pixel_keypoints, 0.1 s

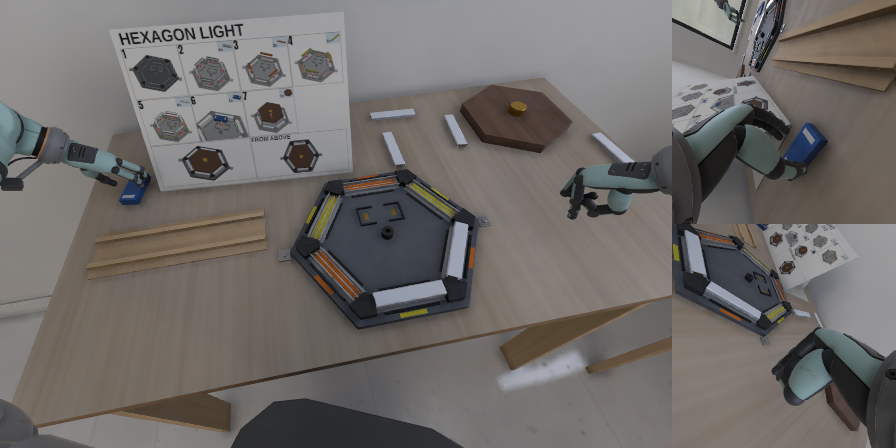R 376 -17 493, 4 59 80, -72 -54 43, 0, tips 18 37 67, 15 38 104, 5 37 62. L -437 -87 650, 3 33 94, -100 4 2, 45, tips 12 -10 104, 18 -68 105, 3 -69 105. Base. Head 12 46. Camera 498, -3 -59 -81

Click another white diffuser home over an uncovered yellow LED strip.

R789395500t501501500i500501501m500499500 L247391510275438508309436508t500499500i500500500m500501500 B500500500
